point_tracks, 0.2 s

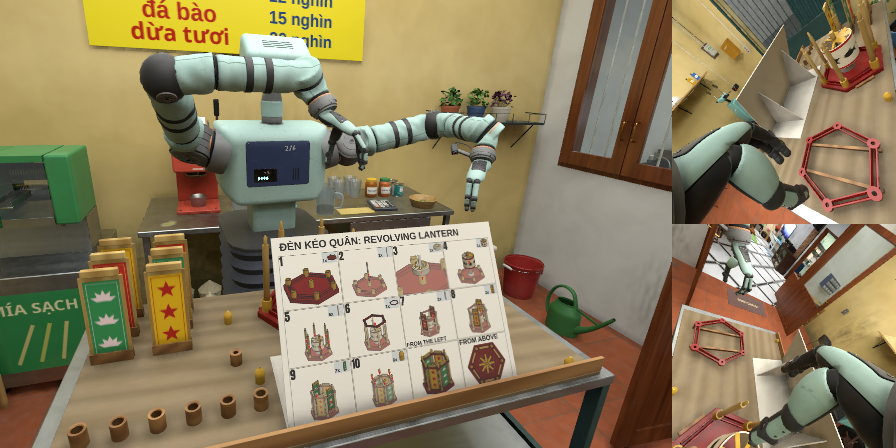R 19 -138 886, -4 95 31, 87 18 -45, 74, tips 13 -3 105, 18 81 107, 3 85 105. L 346 -51 1023, -4 94 33, 35 -29 89, 38, tips 13 -14 104, 18 -65 105, 4 -65 105. Base. Camera 510, 3 -94 -33
0: (346.1, 105.8, 0.849)
1: (325.5, 159.2, 0.907)
2: (362.5, 163.9, 0.865)
3: (0.013, -0.003, 0.105)
4: (0.018, 0.081, 0.107)
5: (0.003, 0.085, 0.105)
10: (476.1, 157.0, 0.983)
11: (469.1, 200.5, 1.049)
12: (468.1, 206.1, 0.997)
13: (0.013, -0.014, 0.104)
14: (0.018, -0.065, 0.105)
15: (0.004, -0.065, 0.105)
base: (0.000, 0.000, 0.000)

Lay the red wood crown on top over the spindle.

0: (362.4, 114.8, 0.870)
1: (341.3, 167.3, 0.919)
2: (377.4, 171.1, 0.885)
3: (0.013, 0.000, 0.104)
4: (0.018, 0.077, 0.105)
5: (0.003, 0.080, 0.105)
10: (476.2, 163.9, 0.987)
11: (470.4, 207.0, 1.052)
12: (467.7, 212.6, 1.002)
13: (0.013, -0.016, 0.104)
14: (0.018, -0.063, 0.105)
15: (0.004, -0.064, 0.105)
